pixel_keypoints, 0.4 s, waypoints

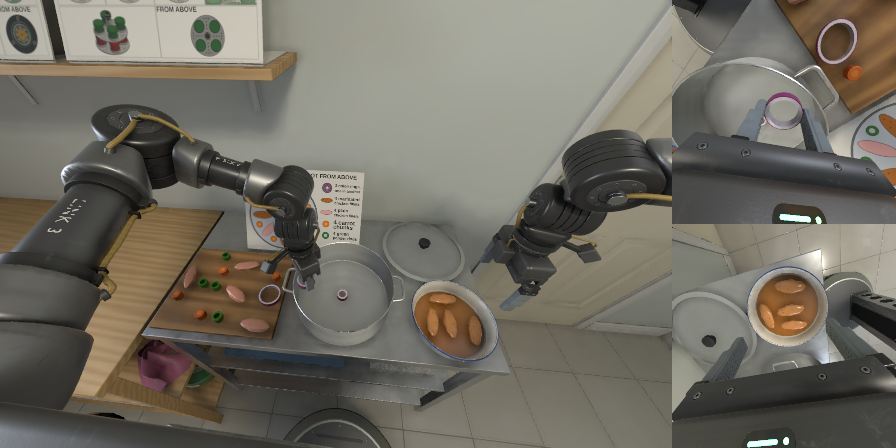R 358 125 500, 0 72 70, -12 69 -71, 110. L -84 148 613, 0 72 69, -51 -60 62, 49. Base. Camera 665, 0 -72 -70

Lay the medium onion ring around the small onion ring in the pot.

R690530501 L499553584494579567505603580 B500500500
